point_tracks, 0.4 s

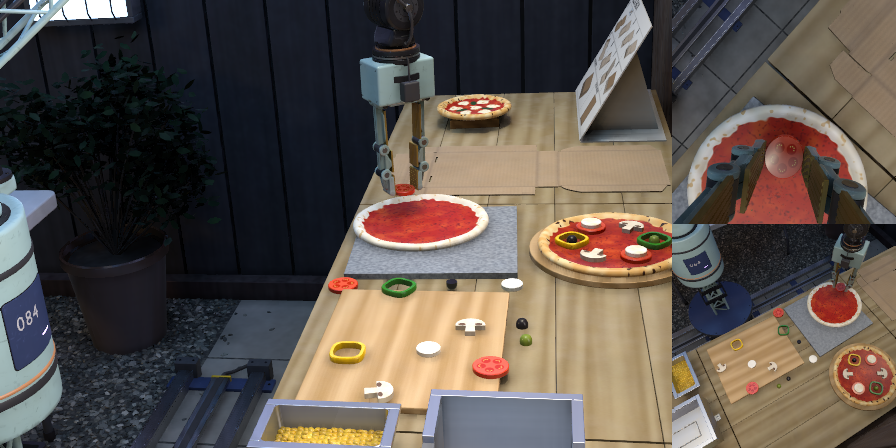R 130 -88 1987, 7 92 38, 92 -21 34, 45. Camera 780, -8 -92 -39
0: (398.4, 118.8, 1.942)
1: (386.5, 181.2, 1.975)
2: (416.4, 174.7, 1.998)

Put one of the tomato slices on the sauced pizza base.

0: (399.1, 127.1, 1.951)
1: (388.0, 188.9, 1.987)
2: (417.4, 181.9, 2.009)
